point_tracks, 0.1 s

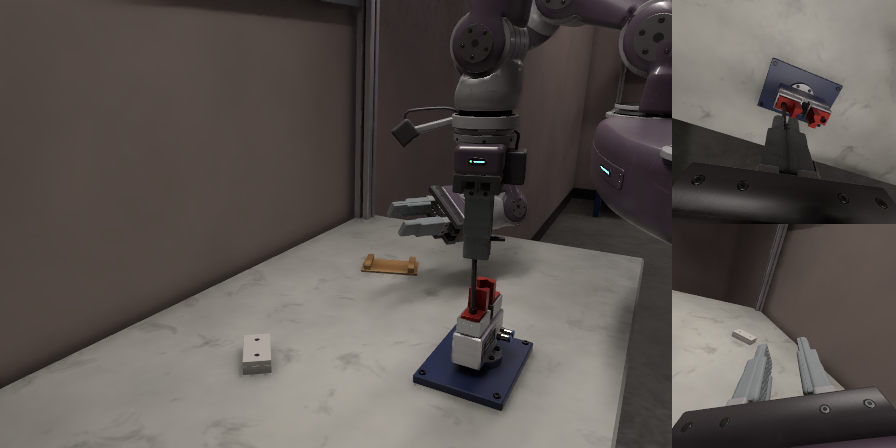R 108 -9 863, -89 9 -45, -37 -72 59, 32. L 164 26 615, 2 96 28, 36 -27 89, 4. Base. Camera 378, 0 -96 -29
0: (458.6, 211.9, 0.917)
1: (408.2, 229.2, 0.848)
2: (394.1, 206.7, 0.879)
10: (482.3, 142.2, 0.581)
11: (477.3, 242.6, 0.625)
12: (474.7, 249.0, 0.604)
base: (0.000, 0.000, 0.000)

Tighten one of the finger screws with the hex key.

0: (458.5, 212.1, 0.918)
1: (408.2, 229.3, 0.848)
2: (394.0, 206.8, 0.879)
10: (482.7, 142.6, 0.581)
11: (476.3, 243.3, 0.625)
12: (474.3, 248.7, 0.607)
